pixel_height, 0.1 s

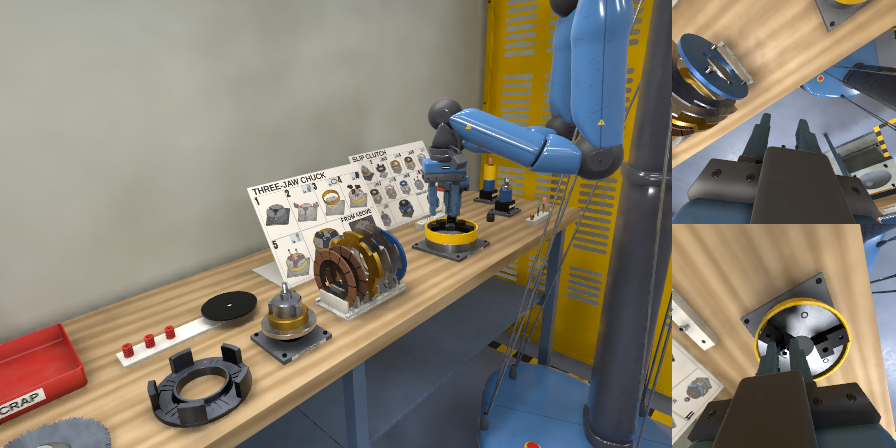R 345 424 1282, 0 100 0, 41 0 -91, 19. L 239 315 974, -1 100 0, 100 1 -5, 38. Base. Camera 533, -2 33 95, 100 7 0

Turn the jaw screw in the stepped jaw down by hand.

R452210110500451500508 L442208218 B500500500
